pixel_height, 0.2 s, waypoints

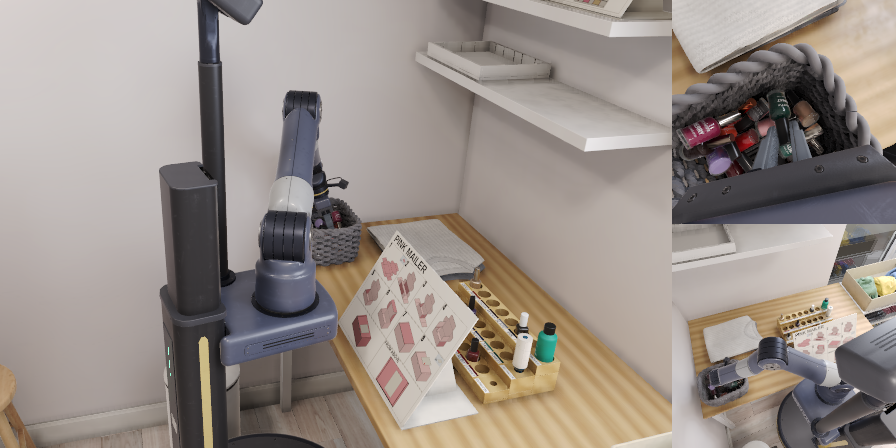R 27 942 1906, 34 94 -5, 14 -10 -99, 18. Base. Camera 1034, 2 44 90, 100 -4 0

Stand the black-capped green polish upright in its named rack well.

R330217129500500500493 B500500500
